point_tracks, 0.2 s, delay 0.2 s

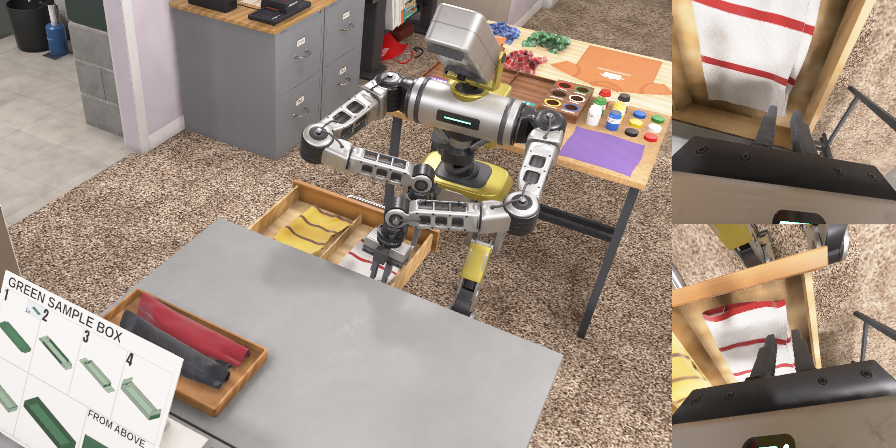R 203 41 1915, -10 76 64, 87 38 -32, 22. L 111 138 1782, -17 79 58, 86 41 -30, 20. Base. Camera 1952, 5 -80 -59
0: (415.6, 204.0, 1.839)
1: (401.4, 234.9, 1.922)
2: (415.0, 240.7, 1.908)
10: (388.1, 240.0, 1.712)
11: (384.8, 279.7, 1.775)
12: (371.0, 273.0, 1.788)
base: (0.000, 0.000, 0.000)

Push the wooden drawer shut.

0: (415.7, 190.5, 1.817)
1: (402.5, 222.9, 1.900)
2: (416.3, 228.4, 1.886)
10: (390.7, 226.7, 1.691)
11: (389.1, 268.0, 1.753)
12: (374.0, 261.0, 1.767)
